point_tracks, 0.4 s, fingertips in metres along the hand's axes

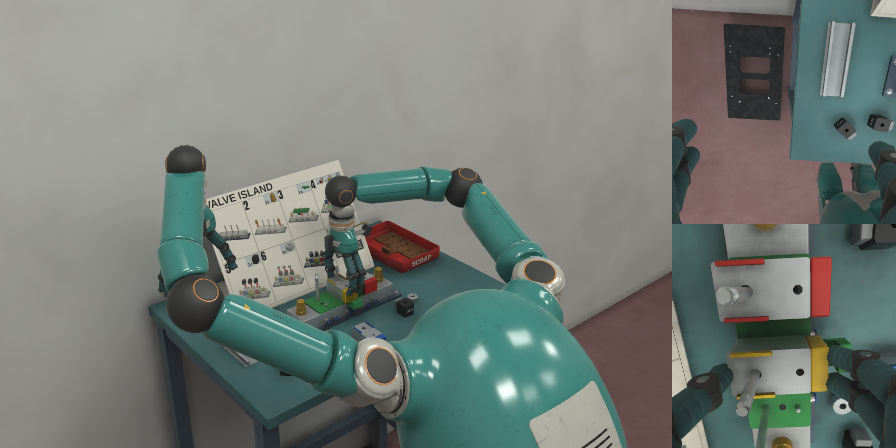R 17 138 1826, 2 90 43, 61 33 -72, 70, tips 0 -47 146, 12 39 147, -12 39 146. L -270 101 1514, 3 90 44, 79 -29 54, 126, tips 0 75 145, 12 -74 147, -12 -74 147. Base. Camera 1007, -3 -90 -44
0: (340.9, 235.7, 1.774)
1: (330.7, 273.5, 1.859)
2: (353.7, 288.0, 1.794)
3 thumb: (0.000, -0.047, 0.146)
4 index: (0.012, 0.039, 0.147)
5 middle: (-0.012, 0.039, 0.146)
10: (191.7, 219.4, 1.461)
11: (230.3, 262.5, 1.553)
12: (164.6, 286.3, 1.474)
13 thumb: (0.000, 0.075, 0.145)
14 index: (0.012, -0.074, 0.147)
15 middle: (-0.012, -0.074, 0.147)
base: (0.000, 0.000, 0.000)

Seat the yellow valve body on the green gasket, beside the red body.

0: (340.9, 233.3, 1.770)
1: (329.6, 270.6, 1.858)
2: (354.8, 286.5, 1.787)
3 thumb: (0.000, -0.052, 0.145)
4 index: (0.012, 0.044, 0.147)
5 middle: (-0.012, 0.044, 0.147)
